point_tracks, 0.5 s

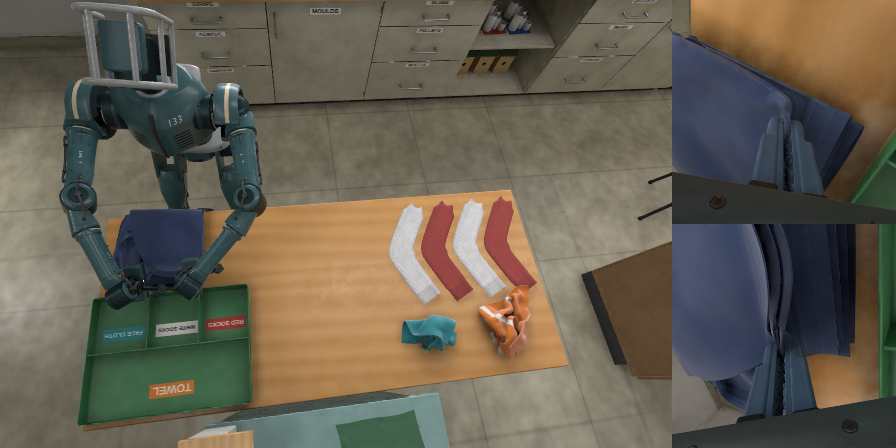R -626 162 1231, -14 -18 97, 7 98 19, 4. L -476 144 1253, -27 -17 95, 7 98 19, 4. Base. Camera 1323, 8 -38 -92
0: (132.5, 284.0, 1.115)
1: (146.0, 268.3, 1.229)
2: (147.2, 275.3, 1.234)
10: (190.7, 276.3, 1.139)
11: (194.8, 268.9, 1.255)
12: (193.8, 262.2, 1.250)
base: (0.000, 0.000, 0.000)

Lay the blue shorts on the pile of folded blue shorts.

0: (132.3, 287.4, 1.126)
1: (146.2, 272.8, 1.242)
2: (147.1, 278.5, 1.245)
10: (190.3, 280.7, 1.152)
11: (194.9, 272.4, 1.268)
12: (194.0, 265.4, 1.263)
